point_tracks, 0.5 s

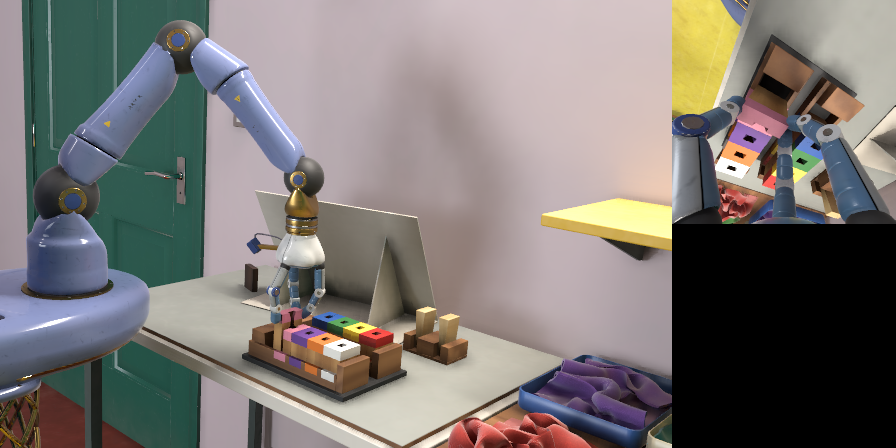R -72 161 1466, -6 98 20, 66 -11 74, 36, tips 0 -56 148, 8 7 148, -9 6 148. Base. Camera 574, 6 -98 -20
0: (299.6, 246.5, 1.443)
1: (286.2, 311.4, 1.446)
2: (306.8, 305.7, 1.487)
3: (0.000, -0.056, 0.148)
4: (0.008, 0.007, 0.148)
5: (-0.009, 0.006, 0.148)
base: (0.000, 0.000, 0.000)

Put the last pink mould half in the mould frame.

0: (299.6, 249.7, 1.445)
1: (288.9, 313.6, 1.453)
2: (304.1, 309.4, 1.483)
3: (0.000, -0.042, 0.147)
4: (0.005, -0.002, 0.144)
5: (-0.005, -0.003, 0.145)
